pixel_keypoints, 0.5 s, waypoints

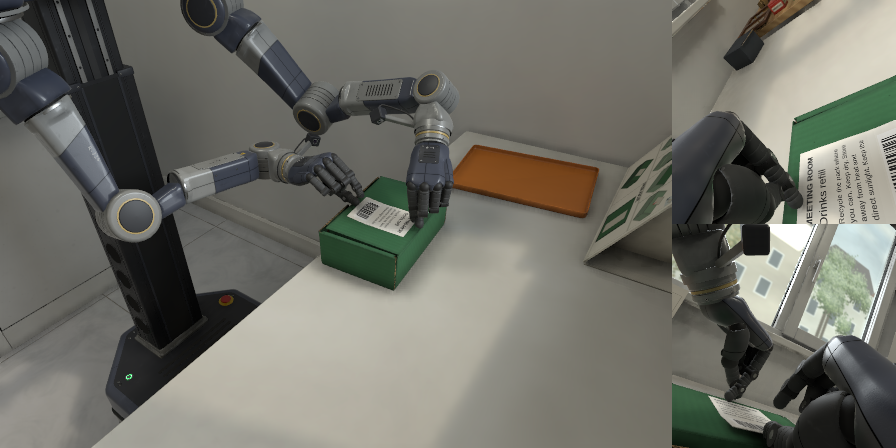R 37 -53 880, 73 68 -13, 23 -42 -88, 4, tips 15 32 124, 16 60 125, 7 43 72, -10 40 63, -21 40 57. L 142 -4 837, -1 92 39, 21 -38 90, 0, tips 9 -55 118, 20 -34 117, 7 -46 62, -10 -43 56, -22 -42 51. Base. Camera 565, -4 -82 -57

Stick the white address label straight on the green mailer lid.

R466393511510458509513450516t501501500i500500500m500500500r500500500l500500500 L584392494580487498579495492t508501500i499493503m500502504r500501504l500500500 B500500500
